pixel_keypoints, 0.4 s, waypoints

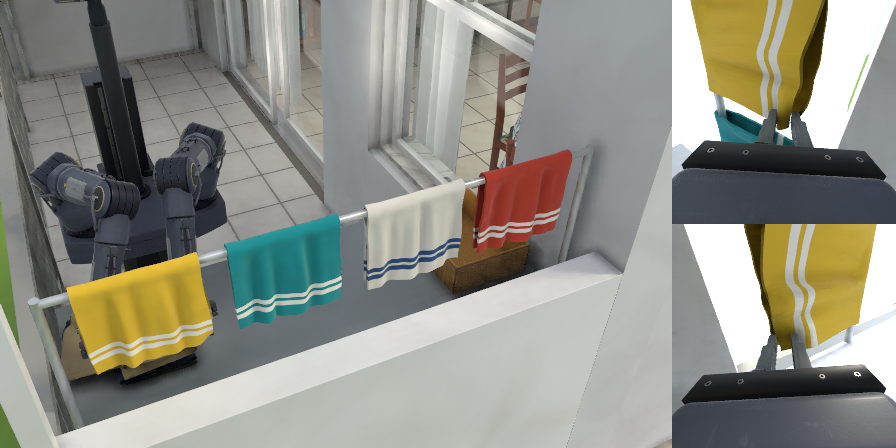R -478 271 1423, 37 7 -93, -22 -96 -16, 20. L -282 209 1484, 37 6 -93, 22 96 15, 20. Base. Camera 2143, 0 -80 -60

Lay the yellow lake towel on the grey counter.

R266673500271701499268685501 L359628500370651499368635501 B500500500
